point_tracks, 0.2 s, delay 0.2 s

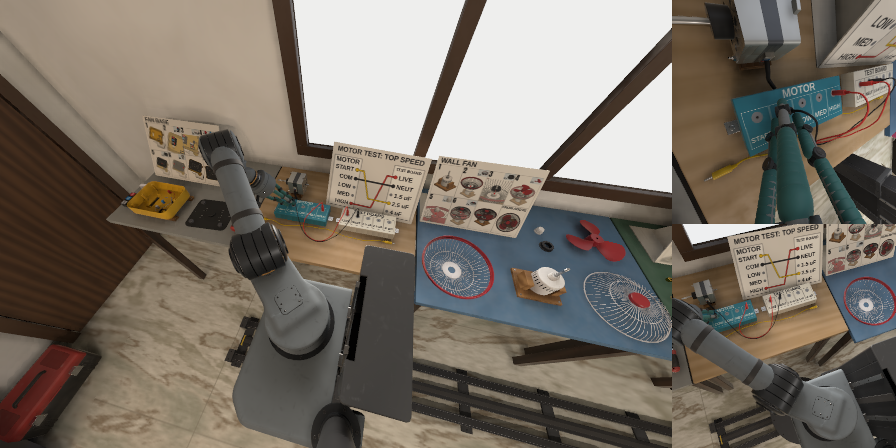R -216 -105 1041, 50 34 80, 77 -59 -24, 26. Base. Head -77 54. Camera 857, 0 -58 -81
0: (269.5, 188.6, 0.946)
1: (284.9, 203.4, 1.047)
2: (292.1, 197.4, 1.036)
base: (0.000, 0.000, 0.000)
head: (-1.350, 0.949)

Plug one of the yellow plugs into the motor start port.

0: (263.0, 183.4, 0.914)
1: (279.1, 199.7, 1.016)
2: (287.5, 192.4, 1.003)
